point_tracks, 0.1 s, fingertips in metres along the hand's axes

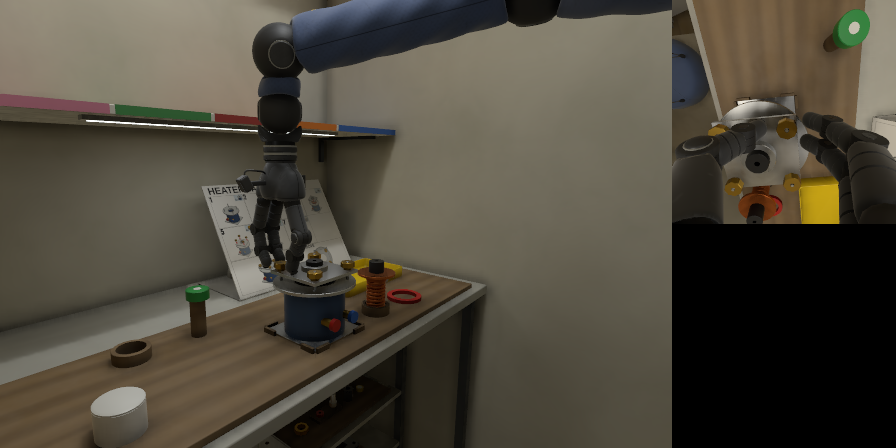R -100 63 733, -1 99 17, -63 -13 76, 42, tips 0 -33 177, 15 32 178, -15 32 178. Base. Camera 344, 1 -99 -17
0: (279.6, 192.5, 0.713)
1: (289.9, 260.8, 0.709)
2: (272.0, 254.1, 0.756)
3 thumb: (0.000, -0.033, 0.177)
4 index: (0.015, 0.032, 0.178)
5 middle: (-0.015, 0.032, 0.178)
base: (0.000, 0.000, 0.000)

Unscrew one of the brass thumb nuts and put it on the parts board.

0: (279.6, 192.5, 0.713)
1: (289.0, 260.4, 0.711)
2: (272.8, 254.4, 0.754)
3 thumb: (0.000, -0.028, 0.177)
4 index: (0.015, 0.027, 0.178)
5 middle: (-0.015, 0.026, 0.178)
